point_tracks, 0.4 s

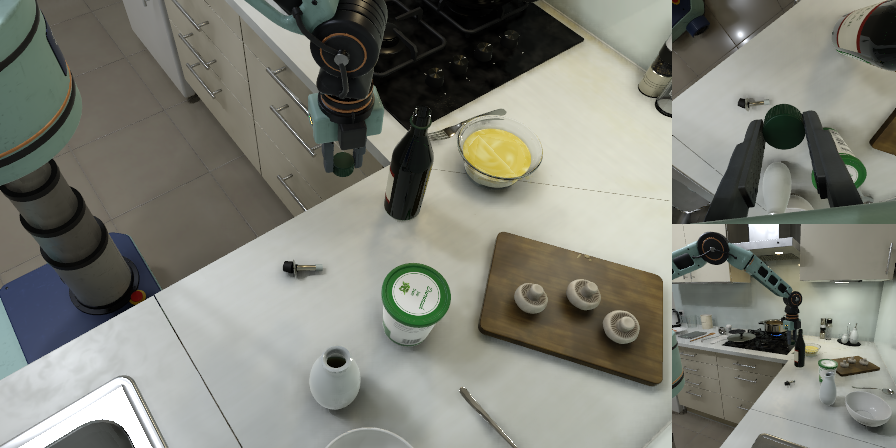R 10 -80 782, -2 55 83, 97 -18 14, 30. Camera 794, 3 -55 -83
0: (344.8, 105.2, 0.682)
1: (324.4, 169.7, 0.779)
2: (358.8, 163.9, 0.786)

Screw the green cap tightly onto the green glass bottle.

0: (406.6, 33.2, 0.644)
1: (389.1, 110.4, 0.741)
2: (400.9, 104.8, 0.747)
